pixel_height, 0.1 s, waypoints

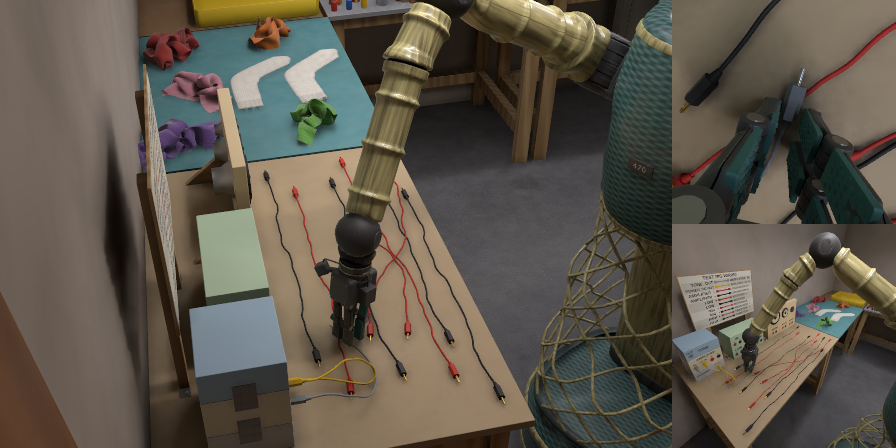R -12 1164 1222, -10 99 -9, 71 14 69, 19. Base. Camera 1193, -2 59 81, 100 3 0

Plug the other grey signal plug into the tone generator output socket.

R347331025500500500500 B500500500
